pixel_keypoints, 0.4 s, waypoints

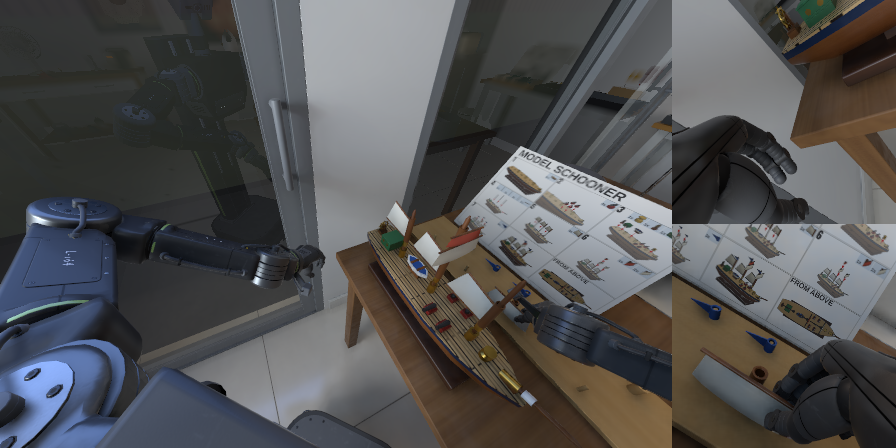R 442 223 533, -6 52 85, 91 -32 26, 1, tips 13 32 105, 19 46 106, 5 45 106, -8 33 52, -17 33 47. L -58 129 634, 9 61 79, -50 71 -49, 21, tips 13 -23 105, 19 -57 105, 5 -56 105, -8 -34 55, -18 -32 50. Base. Camera 1315, 0 -72 -69

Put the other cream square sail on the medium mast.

R752599377692624400695619400t501516494i499493497m500491495r500500497l500500498 L471533500474577496483556503t499500500m500500500r500500500l500500500 B500500500
